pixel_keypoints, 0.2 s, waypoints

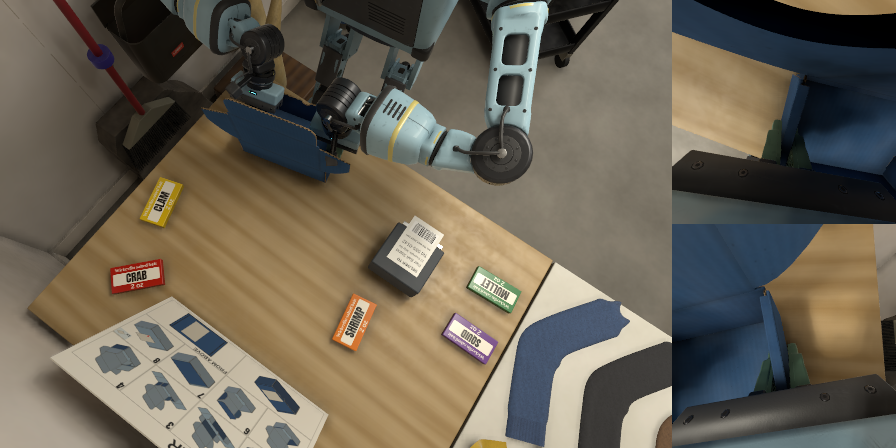R -201 -235 1042, -23 67 71, -93 -37 5, 13. L -2 -171 1017, -4 29 96, -93 -37 7, 9. Base. Camera 1766, 4 -28 -96

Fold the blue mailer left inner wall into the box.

R422287499425359497408348498 L501353500494389499502394500 B500500500
